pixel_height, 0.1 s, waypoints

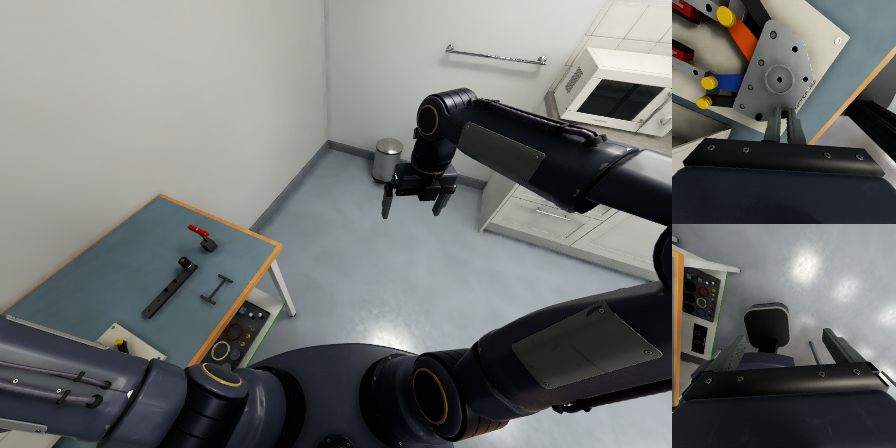R 173 403 362, 0 100 0, 100 0 8, 110. L -566 719 23, 0 100 0, 100 0 -1, 8. Base. Camera 773, 0 78 63, 100 0 0

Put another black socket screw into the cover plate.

R410210370500500500500 L103400054500533500492 B500499501
